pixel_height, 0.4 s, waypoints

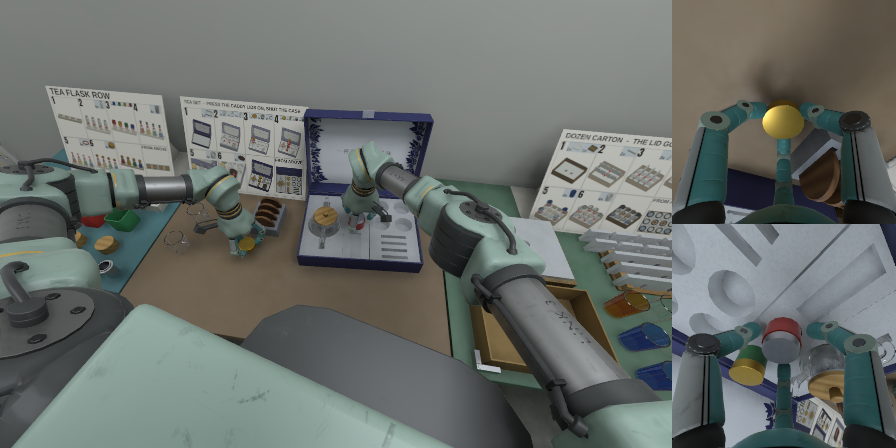R 64 614 488, -3 99 14, -98 0 -19, 60, tips 0 -38 147, 32 19 147, -33 19 147. L -266 663 431, 0 100 0, -78 0 63, 42, tips 0 28 146, 25 -15 146, -25 -15 146. Base. Head 22 52. Camera 690, 0 80 61, 100 0 0

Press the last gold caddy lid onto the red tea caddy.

R363205150499501500501t500499500i500500500m499500500 L238225114500500500485t500488496i484508493m516508494 B500500500 E501500
